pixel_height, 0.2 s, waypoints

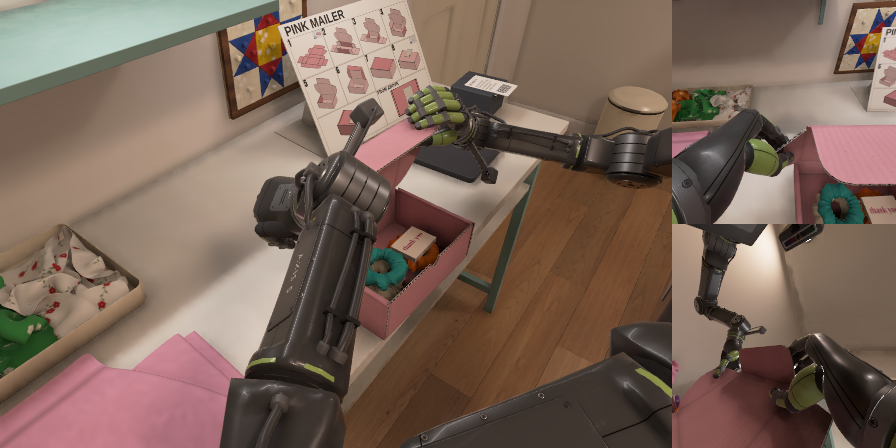R 123 383 686, -88 0 -48, 26 -85 -47, 42, tips 15 20 124, 20 80 125, 4 73 125, -12 70 122, -28 72 110. L -40 423 520, 20 84 51, 92 2 -39, 0, tips 16 -39 124, 21 -52 126, 4 -51 125, -12 -48 122, -28 -49 109. Base. Camera 596, 0 64 77, 100 0 0

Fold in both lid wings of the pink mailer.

R410140200501500500499t499499500i501493500m500502500r500506500l500506500 L305217173500500500500t503472486i499516492m501506496r500504498l500499500 B500500500
